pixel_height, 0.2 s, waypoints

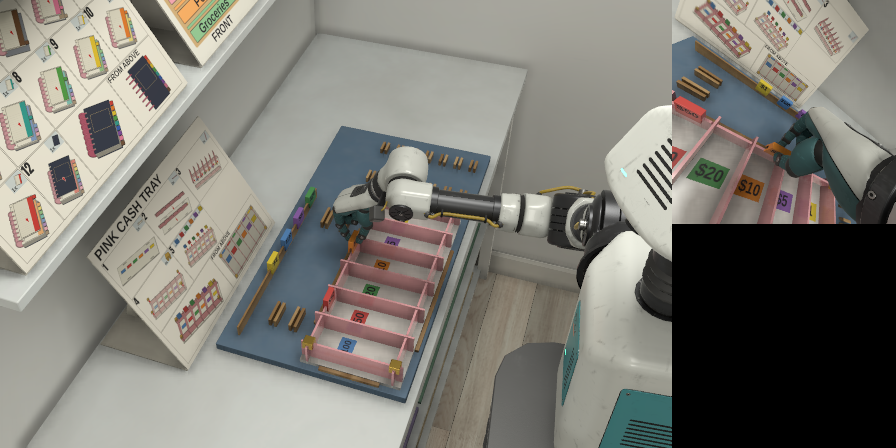R 9 1159 1147, 2 100 0, -92 1 40, 0, tips 15 35 124, 16 56 126, 6 45 63, -10 43 56, -22 41 51. Base. Camera 1261, -2 70 71, 100 2 0

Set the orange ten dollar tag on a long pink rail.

R352236100500501499499t502512496i502487495m500500500r500499500l501499500 B500500500
